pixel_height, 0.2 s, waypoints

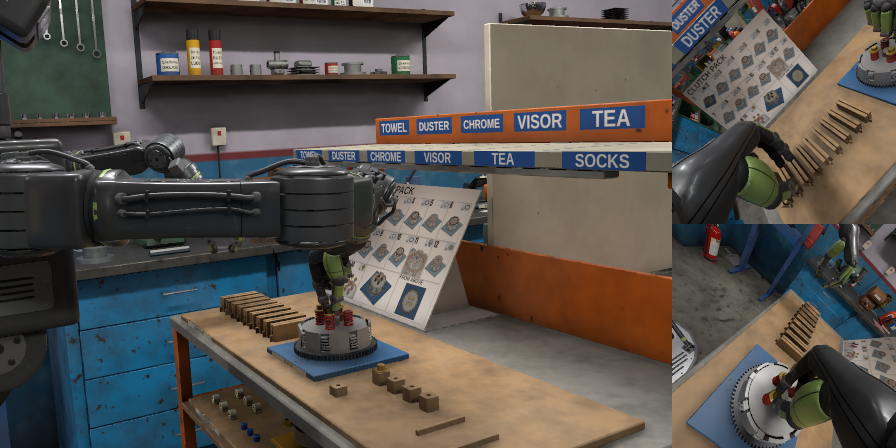R -24 289 1122, 1 100 -1, -58 1 82, 0, tips 14 36 124, 16 55 126, 7 44 70, -10 40 62, -21 40 56. L -242 227 1397, -1 100 -2, -97 -2 -26, 21, tips 15 -29 125, 24 -65 126, 6 -64 125, -10 -41 66, -21 -39 59. Base. Camera 398, -1 14 99, 100 5 0

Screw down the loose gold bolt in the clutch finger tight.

R329305108501542501500t502515494i503483493m500500497r500500497l500501499 L222245172500500500500t500500500i500501500m500500500r500500500l500500500 B500500499
